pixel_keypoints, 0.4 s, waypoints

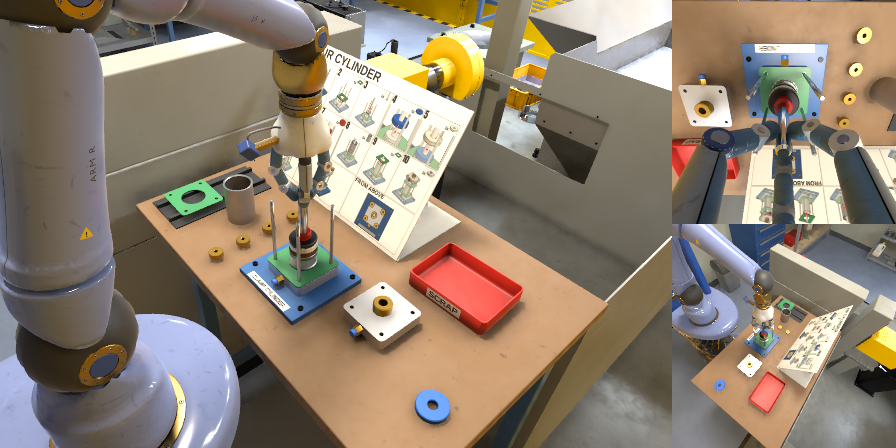R -53 -46 784, -3 77 64, -19 -63 76, 8, tips 0 -13 145, 10 6 145, -10 5 144. Base. Camera 646, 3 -77 -64

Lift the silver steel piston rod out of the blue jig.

R463346493466454498464444490t500512494i484490490m513493492 B500500500
